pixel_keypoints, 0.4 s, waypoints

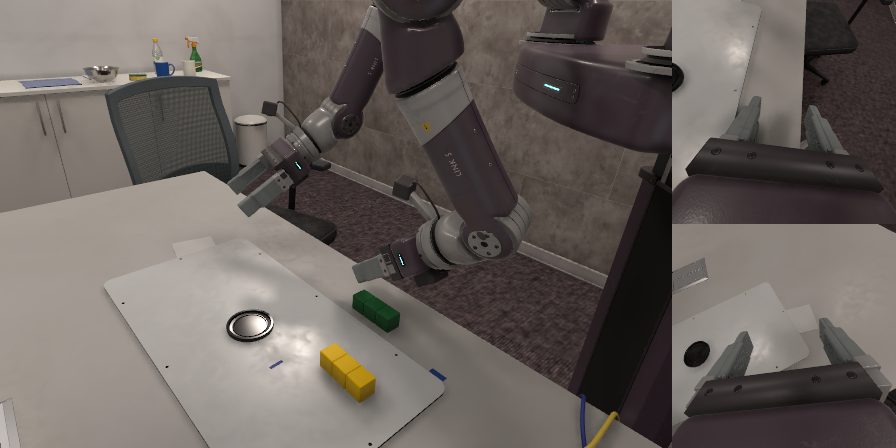R -165 -50 761, -78 63 -3, -37 -42 83, 94. L 66 63 670, -51 28 81, 77 -26 58, 62. Camera 1132, 3 -90 -44

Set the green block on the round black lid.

R459393499 L606571388565580408524610400
